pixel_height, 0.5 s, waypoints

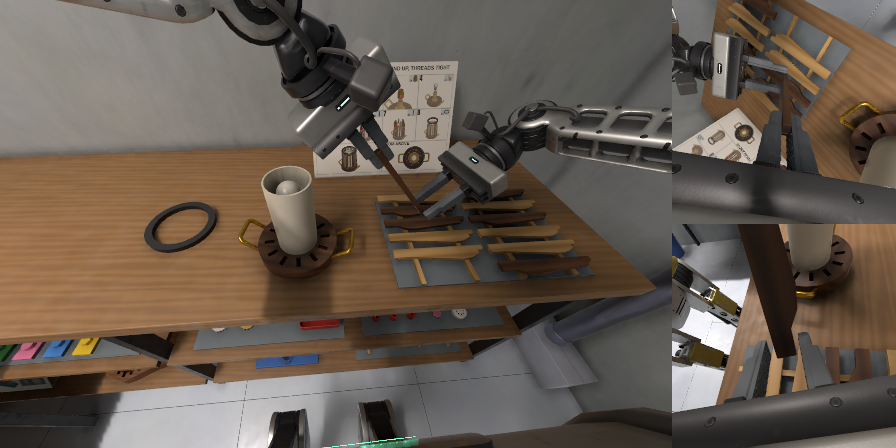R 170 299 318, -74 62 -26, -33 0 94, 31. L 61 170 283, 58 79 20, -74 62 -26, 7. Base. Head -5 48. Camera 430, 0 74 67, 100 0 0

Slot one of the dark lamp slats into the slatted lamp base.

R444191157501499500500 L380154260500501500493 B500500500
